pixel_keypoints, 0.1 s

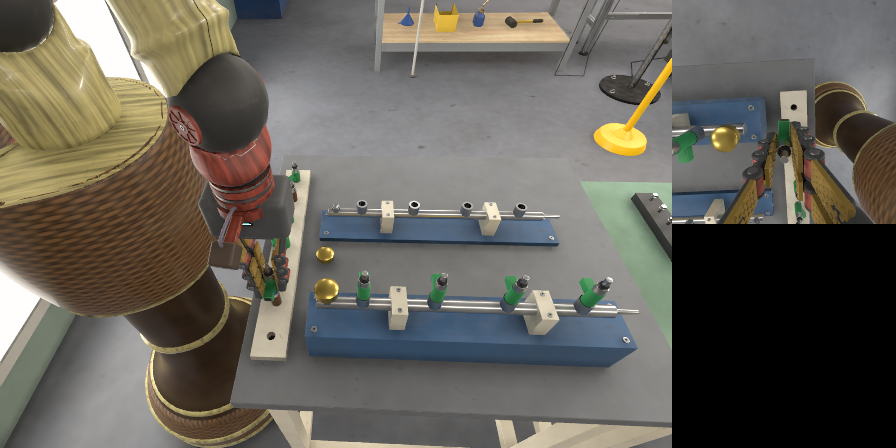R -93 78 525, 2 65 76, -100 -3 5, 17. Base. Camera 631, -2 -65 -76

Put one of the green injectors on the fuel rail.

R460449480476544482463536488 B500500500
